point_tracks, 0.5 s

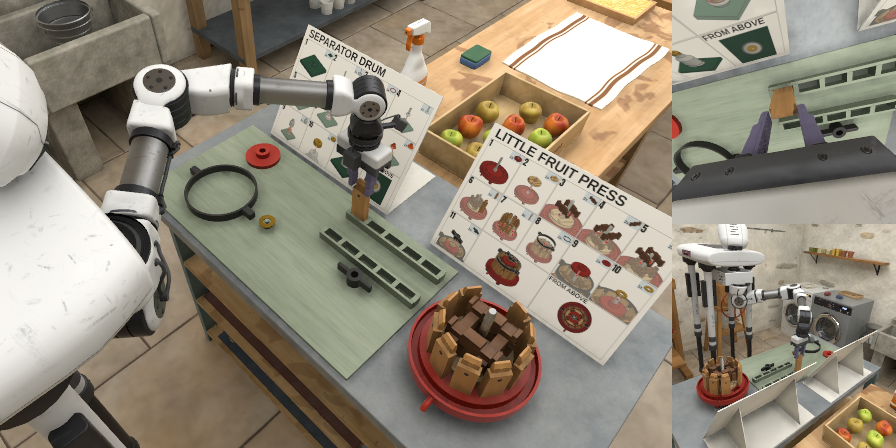R 54 -84 1135, -2 66 75, 71 54 -46, 37. Base. Camera 931, 2 -66 -75
0: (363.6, 140.7, 1.045)
1: (350.7, 177.2, 1.148)
2: (369.9, 190.7, 1.122)
base: (0.000, 0.000, 0.000)

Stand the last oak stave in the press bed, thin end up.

0: (363.6, 140.7, 1.044)
1: (356.8, 181.5, 1.139)
2: (363.5, 186.2, 1.130)
